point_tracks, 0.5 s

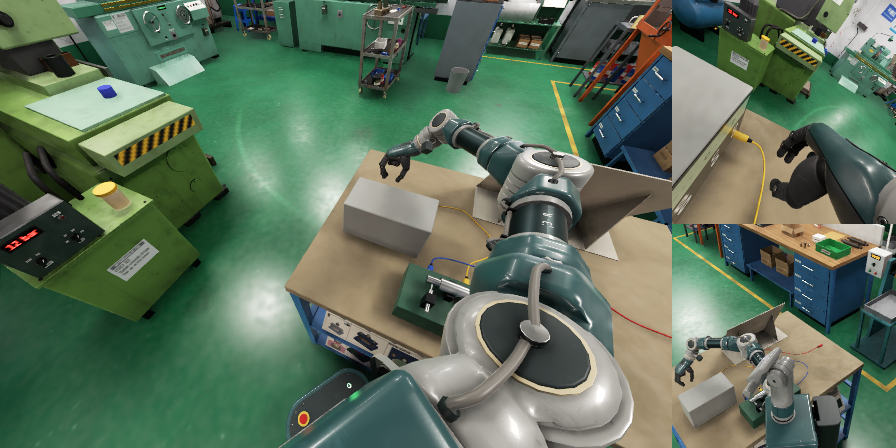R 195 -167 785, -7 70 71, -86 -41 31, 31, tips 15 24 124, 23 70 125, 6 69 126, -10 40 66, -21 39 59. Base. Head -30 52. Camera 616, 0 -61 -79
0: (400.3, 142.8, 0.699)
1: (397.6, 177.9, 0.777)
2: (384.0, 172.9, 0.793)
3: (0.015, 0.024, 0.124)
4: (0.023, 0.070, 0.125)
5: (0.006, 0.069, 0.126)
6: (-0.010, 0.040, 0.066)
7: (-0.021, 0.039, 0.059)
base: (0.000, 0.000, 0.000)
head: (-0.522, 0.909)

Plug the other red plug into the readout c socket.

0: (408.4, 143.5, 0.682)
1: (405.3, 179.0, 0.761)
2: (391.3, 173.8, 0.778)
5: (0.006, 0.069, 0.125)
6: (-0.010, 0.041, 0.065)
head: (-0.520, 0.908)
